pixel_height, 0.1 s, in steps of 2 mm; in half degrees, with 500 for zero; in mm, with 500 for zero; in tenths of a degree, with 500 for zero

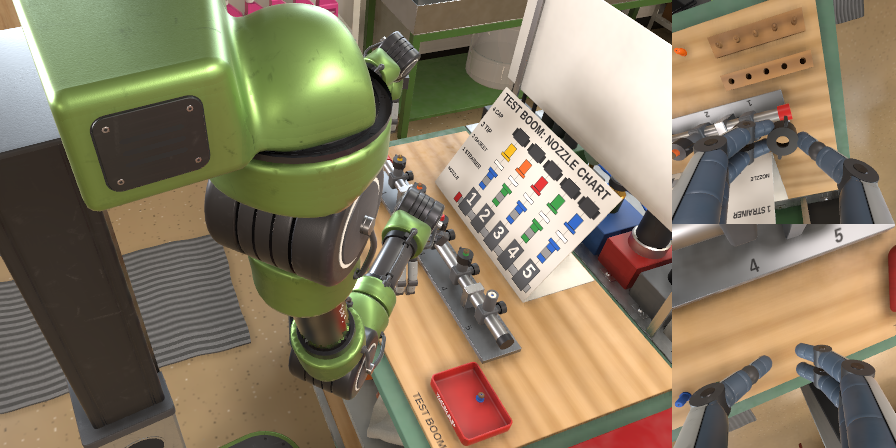R 165 966 803, 2 99 -17, 10 -17 -98, 25, tips 0 -22 145, 12 21 147, -12 20 146. L 149 860 1221, 0 100 0, 0 0 100, 23, tips 0 21 145, 12 -19 146, -12 -20 146. Base. Camera 1904, 2 70 71, 100 -3 0

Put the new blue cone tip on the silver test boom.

R382260469501501500499t500501500i500500501m500499500 L385122522500500500485t500477491i500518493m500520492 B500500500
